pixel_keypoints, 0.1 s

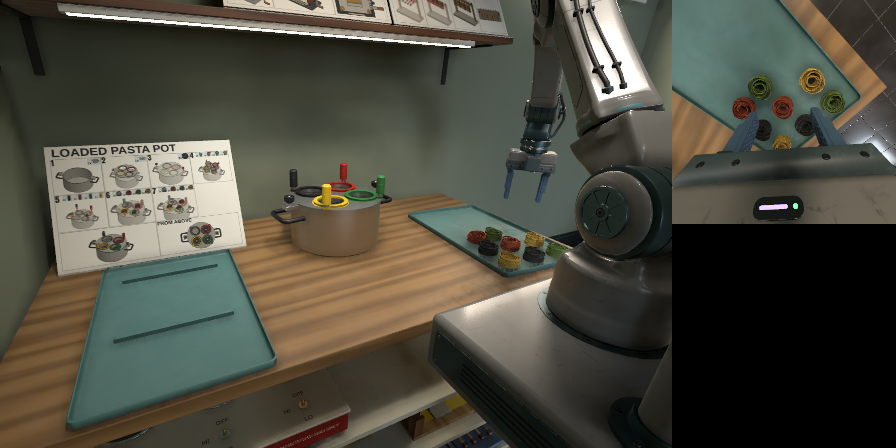R 508 -78 959, -2 92 40, 94 15 -31, 68. Base. Camera 1308, 2 -92 -38

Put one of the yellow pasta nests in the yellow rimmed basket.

R709409512680469512716476508 B500500500
